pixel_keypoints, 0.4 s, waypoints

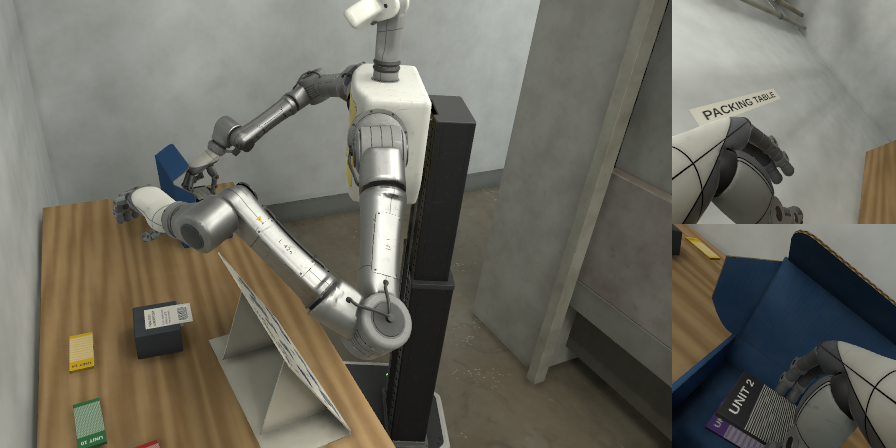R -454 -107 1899, -5 87 50, -88 21 -44, 50, tips 13 15 134, 26 81 135, 7 81 135, -11 46 60. L -385 2 1094, -56 45 69, 59 80 -5, 34, tips 15 -26 134, 25 -76 136, 6 -76 135, -11 -76 131. Base. Camera 1009, 5 -86 -50

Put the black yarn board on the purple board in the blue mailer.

R361431515371476513356481517t501514498i499493499m500493498r500500500 L325455500313518500296481500t500499500i500500500 B500500500
